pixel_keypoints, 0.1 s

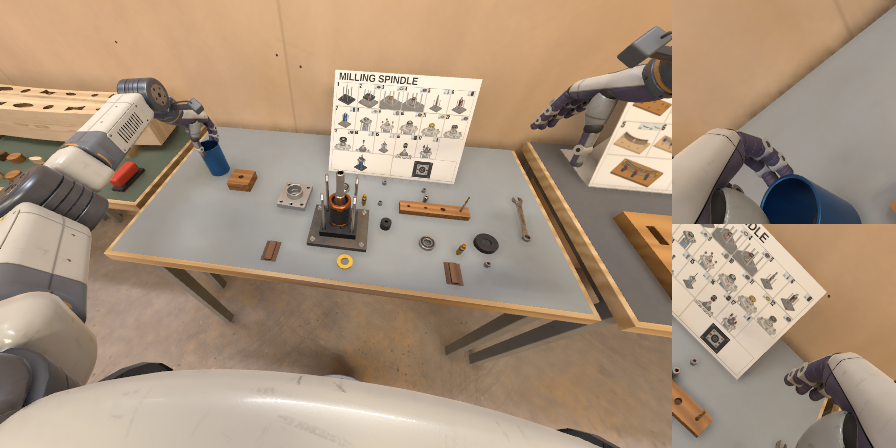R 411 -156 444, 0 61 79, -4 -79 61, 96, tips 15 -12 123, 21 106 124, 4 106 125, -13 107 122, -28 104 102. L -404 -250 756, 0 61 79, -13 78 -61, 59, tips 15 -8 124, 24 -82 125, 6 -82 125, -10 -40 59, -21 -40 54. Camera 549, 0 -61 -79

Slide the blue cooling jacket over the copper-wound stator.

R779265499t500500500i500500500m500500500r500500500l500500500 L350312473364381482374363471t500485499i499508499m500507498r500499498l500499499
